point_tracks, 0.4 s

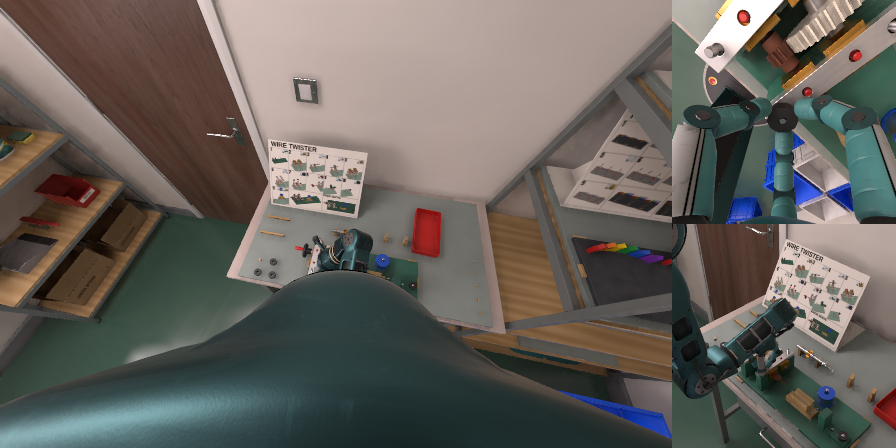R -11 174 808, 0 50 87, 99 -11 7, 27, tips 0 -22 151, 17 10 151, -20 12 152. Base. Camera 912, 0 -50 -87
0: (331.6, 259.4, 0.704)
1: (325.5, 272.1, 0.806)
2: (338.4, 270.4, 0.810)
3: (0.000, -0.022, 0.151)
4: (0.017, 0.010, 0.151)
5: (-0.020, 0.012, 0.152)
base: (0.000, 0.000, 0.000)

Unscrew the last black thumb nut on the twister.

0: (331.8, 259.4, 0.703)
1: (325.3, 271.5, 0.807)
2: (339.1, 271.1, 0.808)
3: (0.000, -0.023, 0.150)
4: (0.019, 0.011, 0.150)
5: (-0.021, 0.012, 0.151)
